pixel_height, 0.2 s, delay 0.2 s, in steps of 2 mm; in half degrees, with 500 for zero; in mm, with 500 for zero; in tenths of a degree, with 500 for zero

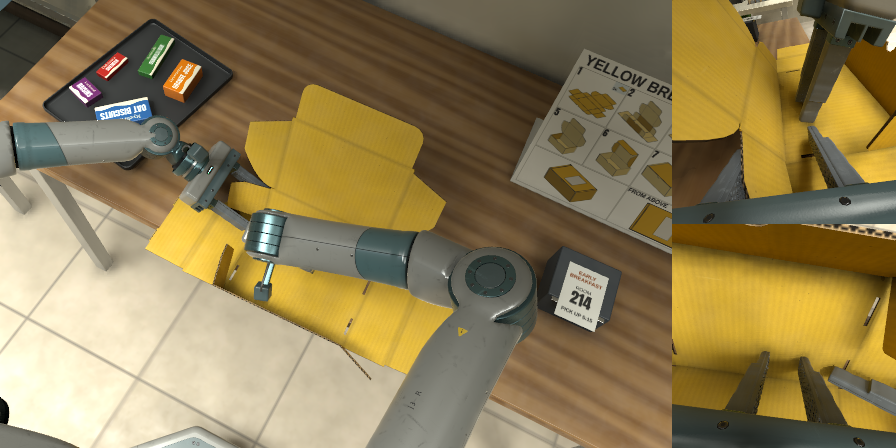R 12 1063 466, 14 94 31, -91 0 42, 40. L -38 1057 533, 79 50 -35, -42 3 -91, 65. Base. Camera 1861, 8 89 45, 100 -9 0

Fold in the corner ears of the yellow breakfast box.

R293254396499500500499 L264226401500500500499 B500500500
